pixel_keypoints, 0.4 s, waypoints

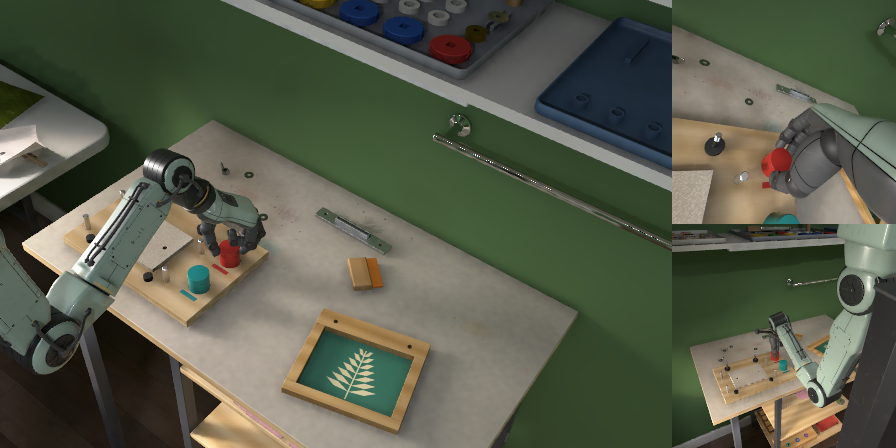R -214 43 1508, -12 74 66, 91 -18 37, 35, tips 19 27 148, 31 80 150, 8 81 149, -13 48 75. Base. Camera 1148, 5 -72 -69

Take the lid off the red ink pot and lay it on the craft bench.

R404460503385531499404528498t503522495i498487497m500491497r500501495 B500500500
